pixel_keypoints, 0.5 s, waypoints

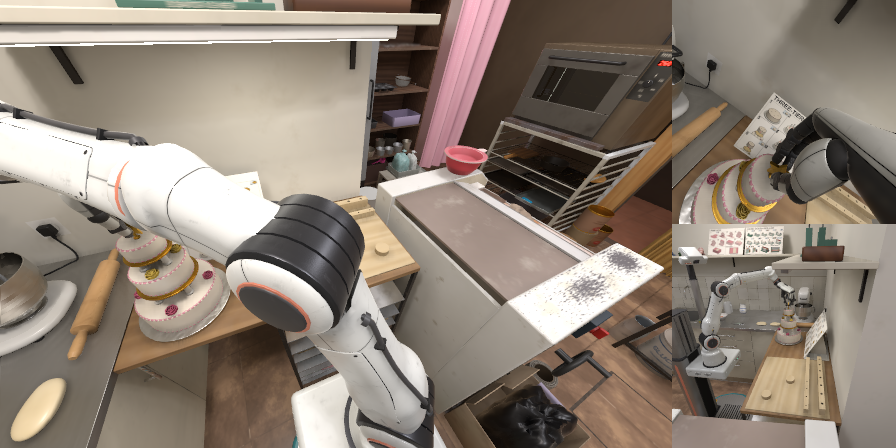R -491 1 526, -2 72 69, -37 -65 67, 12, tips 21 47 177, 34 80 178, 9 80 178, -14 61 80, -32 60 73. Base. Camera 1599, 0 -75 -66

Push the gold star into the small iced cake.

R254434499289510488294488510t500494499i500511500m500512500r500496513l502495510 B500500500
